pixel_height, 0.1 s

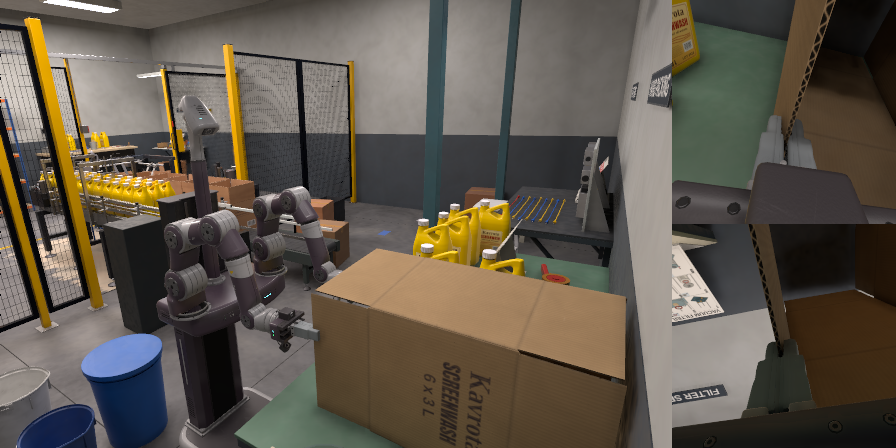R -69 566 903, 84 -4 -53, 54 0 84, 3. L 121 625 1166, 80 31 -51, -54 0 -84, 7. Base. Camera 806, -1 29 96, 100 3 0

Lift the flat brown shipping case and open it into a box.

R316333240500500500519 L378302181500500500510 B500500500
